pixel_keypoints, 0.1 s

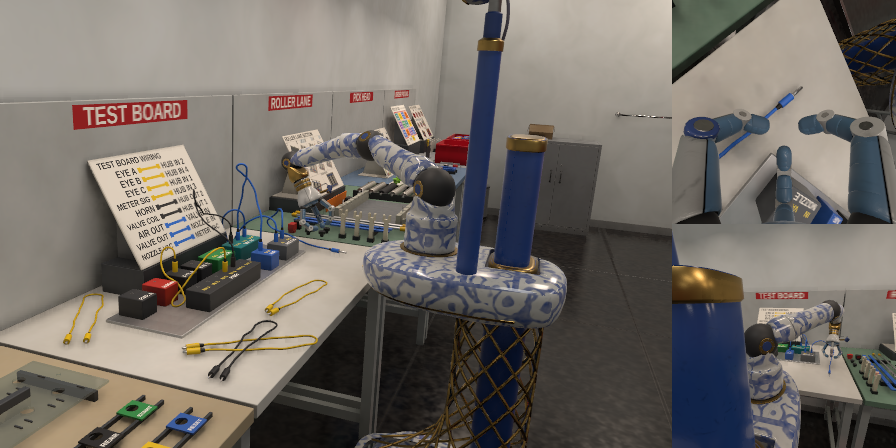R -44 13 2032, 43 90 -3, -2 -2 -100, 35, tips 0 -26 133, 22 13 133, -22 13 133. Base. Camera 597, 5 -97 -25

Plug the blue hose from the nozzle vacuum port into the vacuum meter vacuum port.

R474462499489509497488510502t500506500i496497500m504497500 B500500500
